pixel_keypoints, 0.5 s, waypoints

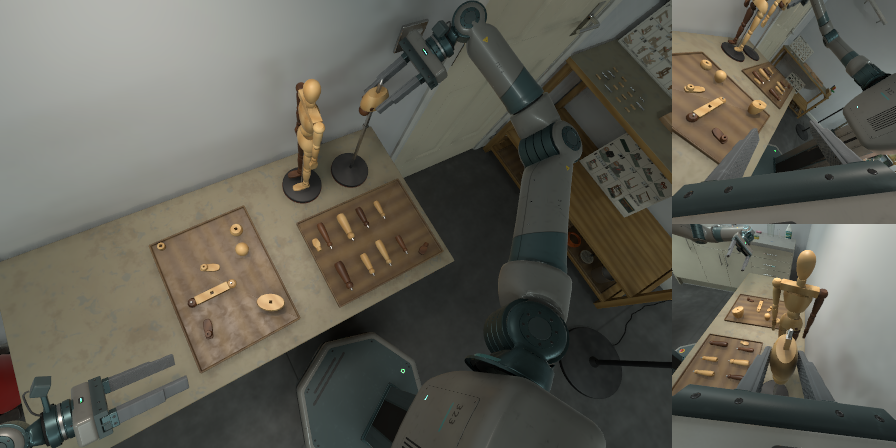R 100 -315 847, -76 53 37, -48 -85 23, 46. L -333 306 690, 77 -20 61, 64 11 -76, 94. Base. Camera 1028, 14 -35 -93

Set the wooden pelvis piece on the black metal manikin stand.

R568296580537352578527329575 L270764500 B500500500
